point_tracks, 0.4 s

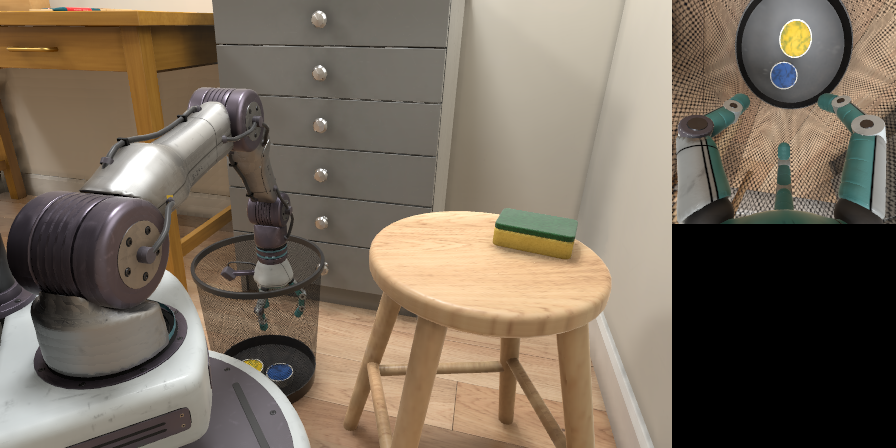R -122 181 957, 0 92 40, 41 -37 83, 74, tips 0 -44 123, 38 22 123, -38 22 123. Camera 719, 0 -92 -39
0: (271.6, 259.8, 0.909)
1: (262.3, 324.6, 0.918)
2: (286.5, 300.3, 0.997)
3: (0.000, -0.044, 0.123)
4: (0.038, 0.022, 0.123)
5: (-0.038, 0.022, 0.123)

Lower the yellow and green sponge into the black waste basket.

0: (269.3, 210.0, 0.868)
1: (258.6, 278.1, 0.878)
2: (286.2, 257.2, 0.954)
5: (-0.039, 0.022, 0.123)
